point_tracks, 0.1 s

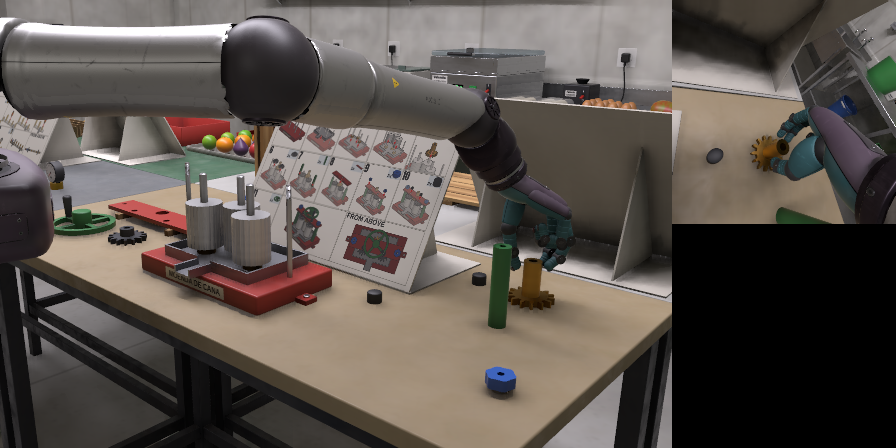R 280 51 1009, -1 96 28, 98 -4 18, 33, tips 15 23 125, 23 71 126, 6 70 126, -10 41 66, -21 40 59. Base. Camera 391, 1 -96 -28
0: (538.2, 176.9, 0.975)
1: (513.5, 259.8, 1.004)
2: (547.9, 257.8, 1.013)
3: (0.015, 0.023, 0.125)
4: (0.023, 0.071, 0.126)
5: (0.006, 0.070, 0.126)
6: (-0.010, 0.041, 0.066)
7: (-0.021, 0.040, 0.059)
base: (0.000, 0.000, 0.000)

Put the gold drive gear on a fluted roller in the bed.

0: (537.6, 180.4, 0.977)
1: (522.2, 262.6, 1.008)
2: (538.5, 261.6, 1.013)
3: (0.015, 0.032, 0.125)
4: (0.023, 0.060, 0.125)
5: (0.006, 0.060, 0.125)
6: (-0.010, 0.041, 0.067)
